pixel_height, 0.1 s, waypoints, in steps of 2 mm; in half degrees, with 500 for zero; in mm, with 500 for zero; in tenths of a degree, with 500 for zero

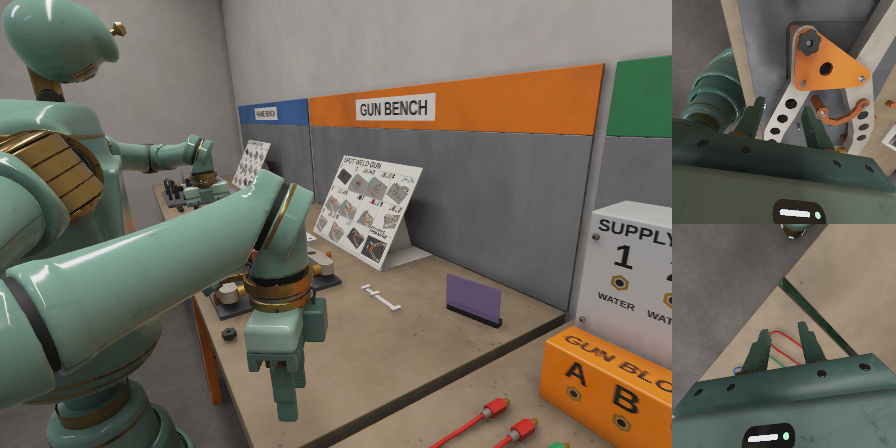R -68 306 341, 0 100 0, 9 0 100, 39. L -349 299 966, 9 99 -5, 96 -7 26, 52. Base. Camera 1287, -2 30 95, 100 6 0

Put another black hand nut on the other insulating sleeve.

R291392491500499500500 L218230493502521500501 B500499500
